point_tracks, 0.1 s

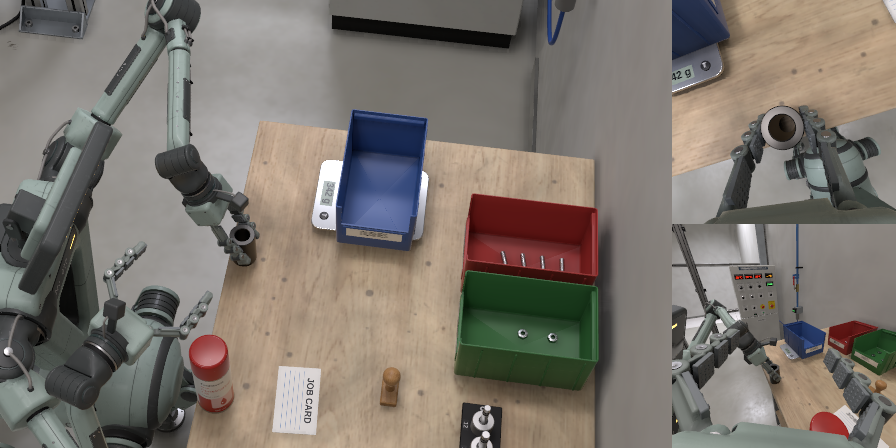R -246 71 1659, 53 -66 54, 80 60 -6, 116. L -171 38 2020, 42 59 69, -25 80 -54, 46. Camera 1747, 2 -56 -83
0: (126.7, 324.2, 1.594)
1: (140.8, 243.0, 1.662)
2: (210.6, 295.6, 1.655)
10: (212.7, 204.3, 1.938)
11: (239.1, 257.2, 2.002)
12: (249.4, 228.8, 2.038)

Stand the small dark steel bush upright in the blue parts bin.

10: (212.5, 202.7, 1.934)
11: (239.8, 253.7, 2.001)
12: (248.6, 229.4, 2.031)
